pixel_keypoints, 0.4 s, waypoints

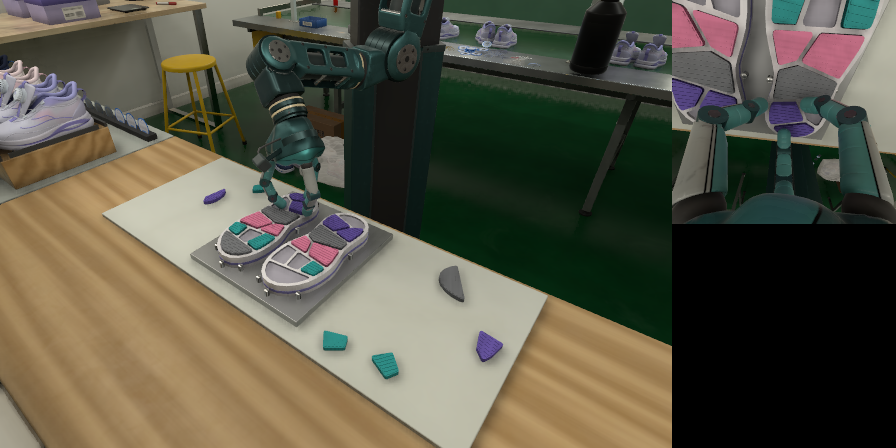R -68 -43 767, 1 81 59, -52 -50 69, 45, tips 0 -30 153, 27 15 153, -26 15 153. Base. Camera 1300, -1 -81 -59

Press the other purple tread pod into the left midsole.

R456375488469480486452453492t500501500i500500500m500500500 B500500500
